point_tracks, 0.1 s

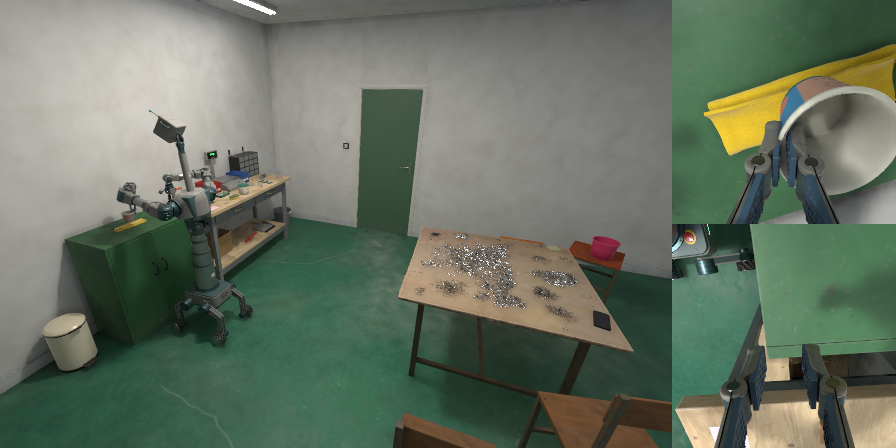R -1444 -190 2743, -1 92 40, -92 -17 36, 30. L -1688 -96 2587, -9 95 30, -65 17 -74, 3. Base. Camera 1958, 1 -92 -39
0: (169.0, 188.5, 2.696)
1: (173.7, 202.0, 2.734)
2: (169.6, 201.1, 2.752)
10: (131.0, 197.4, 2.551)
11: (131.0, 211.6, 2.578)
12: (134.1, 211.2, 2.596)
base: (0.000, 0.000, 0.000)

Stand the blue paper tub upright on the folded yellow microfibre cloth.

0: (169.0, 188.5, 2.696)
1: (173.7, 202.0, 2.735)
2: (169.6, 201.2, 2.752)
10: (130.9, 197.8, 2.555)
11: (131.2, 212.0, 2.584)
12: (133.9, 211.7, 2.599)
